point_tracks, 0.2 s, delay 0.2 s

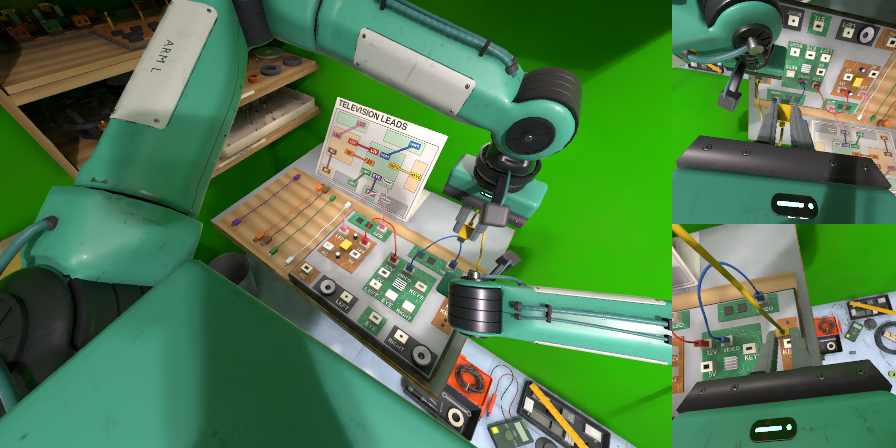R 290 145 591, 40 11 91, 78 48 -40, 17. L 221 8 447, 6 58 81, -78 -47 40, 17. Base. Head 32 50. Camera 709, 0 -64 -77
0: (469.2, 296.2, 0.482)
1: (458.0, 283.8, 0.599)
2: (474.3, 293.4, 0.584)
10: (497.7, 175.7, 0.350)
11: (456.0, 222.6, 0.454)
12: (477.7, 233.3, 0.440)
base: (0.000, 0.000, 0.000)
head: (0.560, 0.868)

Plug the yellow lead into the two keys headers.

0: (458.5, 308.8, 0.525)
1: (453.2, 297.0, 0.638)
2: (461.5, 302.0, 0.630)
10: (453.9, 200.8, 0.425)
11: (432.3, 235.8, 0.529)
12: (441.9, 240.9, 0.521)
head: (0.560, 0.867)
